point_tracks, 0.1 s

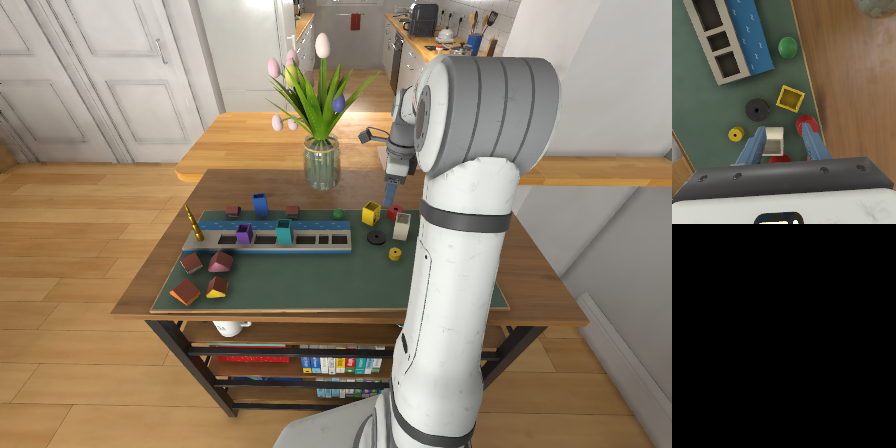R 137 -76 739, -9 73 67, 19 -65 73, 51. Base. Head -15 42. Camera 553, 0 -74 -67
0: (398.5, 152.5, 0.658)
1: (386.8, 201.9, 0.713)
2: (388.3, 186.3, 0.765)
base: (0.000, 0.000, 0.000)
head: (-0.263, 0.732)

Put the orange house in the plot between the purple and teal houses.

0: (417.7, 151.2, 0.671)
1: (405.7, 199.8, 0.726)
2: (407.1, 184.7, 0.777)
